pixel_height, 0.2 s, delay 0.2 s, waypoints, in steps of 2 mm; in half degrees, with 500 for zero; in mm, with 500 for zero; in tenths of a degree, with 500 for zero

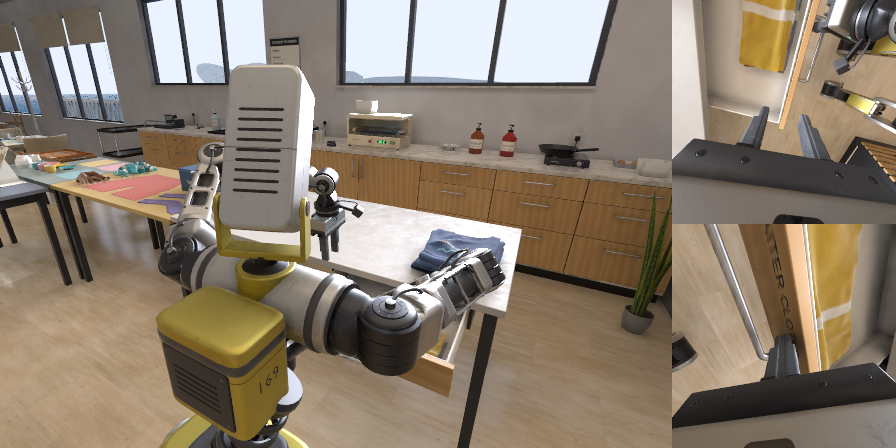R 111 683 755, 27 84 47, 42 -54 73, 0. L -14 432 867, 6 100 7, -50 9 -86, 42. Base. Camera 1448, 0 37 93, 100 -1 0

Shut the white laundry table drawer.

R375347383501500500500 L329251508500500500500 B501500500
